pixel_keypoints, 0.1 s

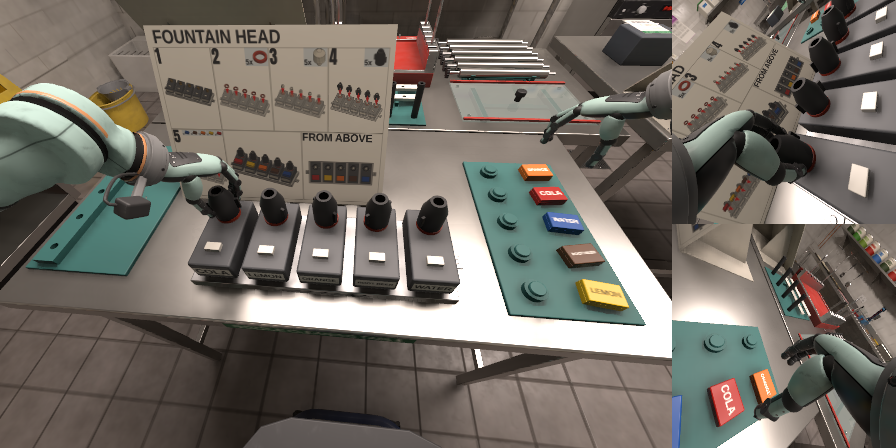R 421 -136 464, 3 59 81, -50 -69 52, 69, tips 13 -2 105, 18 80 106, 4 80 105. L -189 -36 427, 4 59 81, -64 64 -44, 32, tips 15 -16 105, 19 -62 106, 3 -59 106. Base. Head 5 37. Camera 405, -3 -59 -80

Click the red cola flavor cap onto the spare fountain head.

R790295497759412507704380488t500500500i500500500m500500500 L351375498377476505396457491t492484496i499511498m501506498 B500500500
